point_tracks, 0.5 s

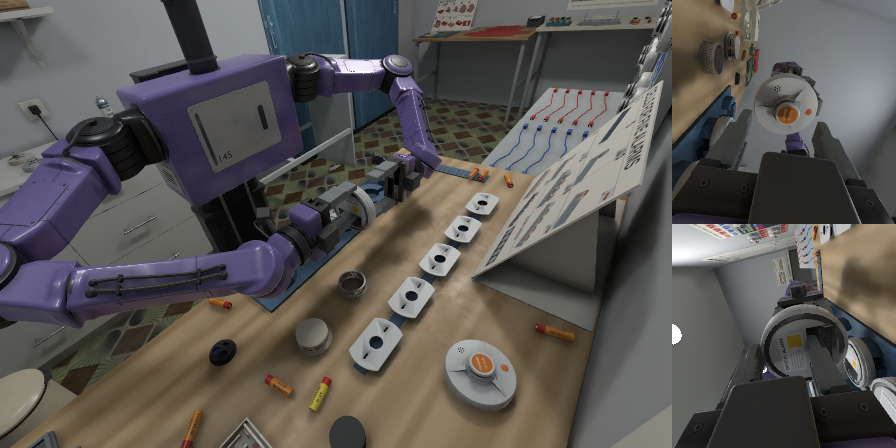R 23 -41 562, 65 -53 54, 10 77 63, 53. L 81 -61 628, -65 46 -60, -6 -82 -57, 73. Base. Camera 485, -13 -77 -62
0: (301.9, 236.8, 0.497)
1: (345.9, 184.8, 0.539)
2: (348.8, 216.6, 0.585)
10: (403.3, 173.0, 0.700)
11: (374.0, 173.3, 0.601)
12: (373.4, 212.6, 0.654)
base: (0.000, 0.000, 0.000)

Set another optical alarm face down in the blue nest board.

0: (283.1, 228.6, 0.496)
1: (341.1, 193.9, 0.543)
2: (336.0, 220.8, 0.583)
10: (406.2, 153.3, 0.684)
11: (375.3, 159.1, 0.593)
12: (376.9, 194.1, 0.645)
